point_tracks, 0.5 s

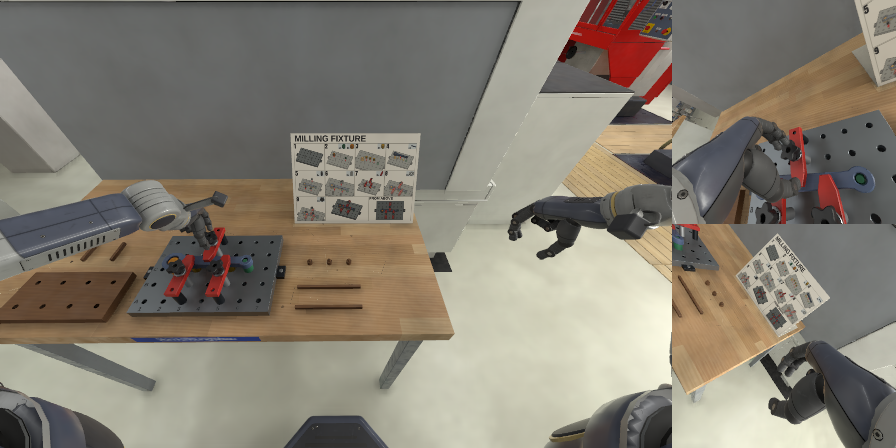R 396 39 501, 0 70 72, -44 -65 63, 41, tips 15 19 124, 24 74 125, 7 75 126, -10 40 66, -21 39 60. L -343 32 648, 0 69 72, 36 67 -65, 51, tips 15 -14 124, 23 -80 125, 6 -80 125, -10 -41 66, -22 -39 60. Base. Head 0 46. Camera 1480, 0 -70 -72
0: (569.3, 196.8, 0.415)
1: (543.2, 252.9, 0.482)
2: (515.5, 232.3, 0.520)
3: (0.015, 0.019, 0.124)
4: (0.024, 0.074, 0.125)
5: (0.007, 0.075, 0.126)
6: (-0.010, 0.040, 0.066)
7: (-0.021, 0.039, 0.060)
10: (184.8, 200.7, 0.561)
11: (205.2, 245.0, 0.625)
12: (204.8, 226.0, 0.671)
13: (0.015, -0.014, 0.124)
14: (0.023, -0.080, 0.125)
15: (0.006, -0.080, 0.125)
16: (-0.010, -0.041, 0.066)
17: (-0.022, -0.039, 0.060)
base: (0.000, 0.000, 0.000)
head: (-0.003, 0.798)

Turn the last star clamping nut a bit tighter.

0: (569.3, 196.7, 0.415)
1: (543.2, 253.0, 0.482)
2: (515.4, 232.3, 0.520)
3: (0.016, 0.019, 0.124)
6: (-0.010, 0.040, 0.065)
10: (184.9, 196.6, 0.573)
11: (210.2, 238.5, 0.641)
12: (199.3, 224.1, 0.677)
17: (-0.021, -0.039, 0.059)
